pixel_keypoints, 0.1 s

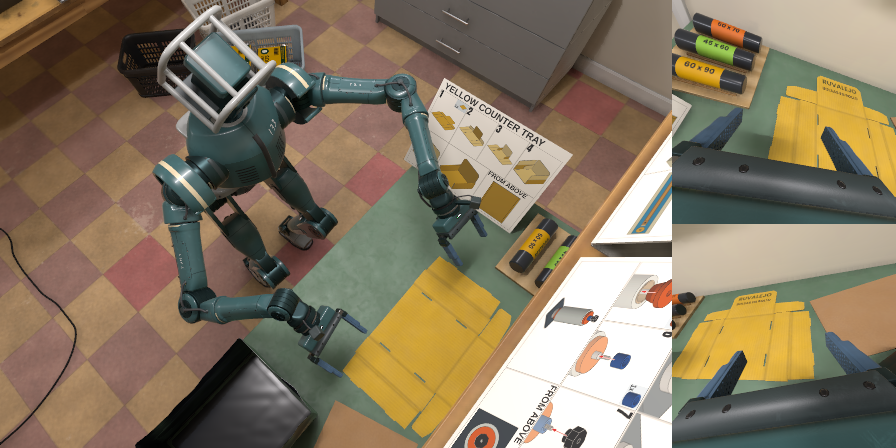R 34 313 1053, 75 60 27, -51 79 -33, 110. L 364 62 1155, 55 78 31, -67 63 -38, 110. Base. Camera 2038, -4 -43 -90

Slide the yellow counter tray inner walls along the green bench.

R501675505547685505517750511 L610514519618587519644539515
